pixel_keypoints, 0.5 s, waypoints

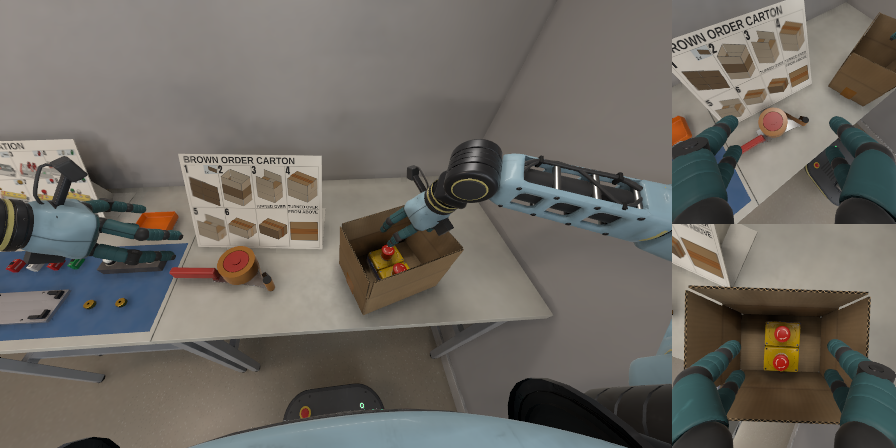R 167 10 522, -13 38 92, 92 -31 26, 90, tips 19 -53 131, 19 53 132, -19 54 132, -19 -53 131. L -320 12 386, 35 8 93, 84 41 -35, 95, tips 18 55 131, 19 -56 131, -19 -56 132, -19 56 131. Base. Head -6 50. Camera 1485, 0 -64 -77

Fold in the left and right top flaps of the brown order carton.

R629457524578508501598480521t500513500i500487500m500488500r500513500 L251494613351542541343494552t500486500i500515500m500512500r500487500 B500500500
